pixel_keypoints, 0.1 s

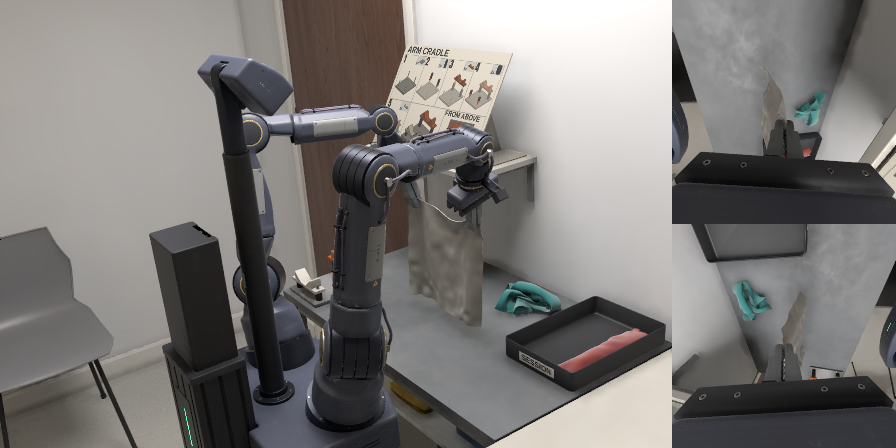R 306 -1 1645, 15 71 69, -79 51 -35, 2. L 197 -54 1819, 41 86 31, 79 -51 35, 2. Base. Camera 913, -11 -93 -35

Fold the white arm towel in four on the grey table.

R636444502641498503632508502 L560406503584465504576475502 B500500500
